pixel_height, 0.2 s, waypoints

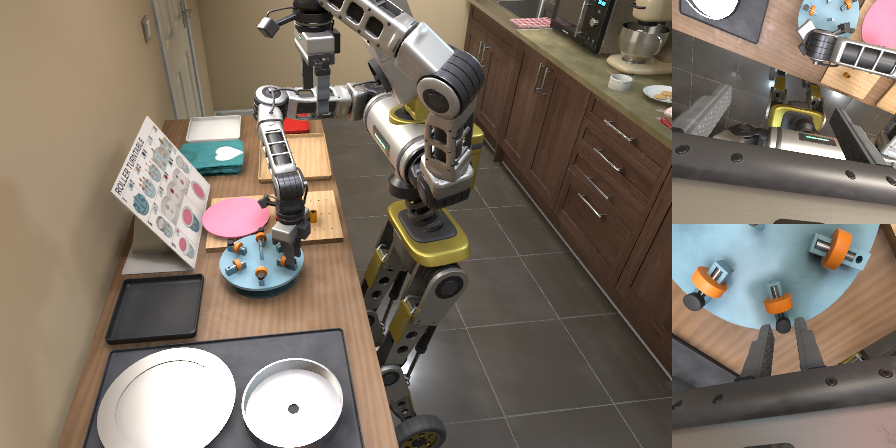R -106 828 960, 0 100 0, 40 0 92, 24. L -39 373 895, 0 100 0, -27 0 96, 110. Base. Camera 921, 0 60 80, 100 0 0

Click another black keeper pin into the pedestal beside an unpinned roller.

R292246114500493500500 L314093548 B500500500
